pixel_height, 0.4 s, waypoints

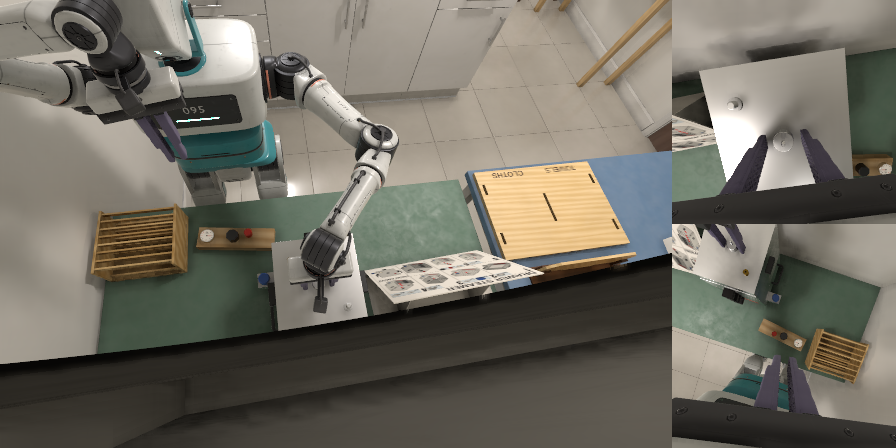R -279 556 377, 6 100 -7, -95 3 -32, 12. L 15 785 171, 0 100 0, -99 0 -15, 54. Base. Camera 1056, 7 92 39, 100 -8 0

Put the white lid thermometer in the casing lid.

R174152501499499500500 L318277308500500500500 B500500500
